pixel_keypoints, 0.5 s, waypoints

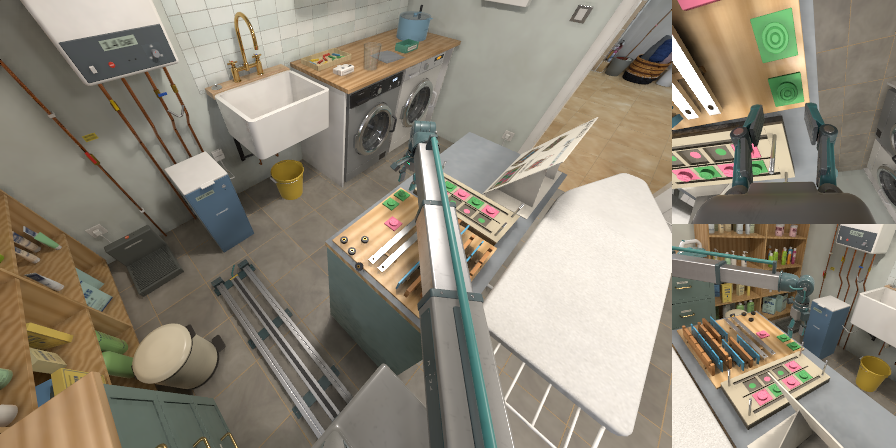R 291 -169 1000, 0 61 79, -55 -66 51, 50. Base. Camera 1613, 0 -62 -79

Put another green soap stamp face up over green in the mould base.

R572418550571457546560444545
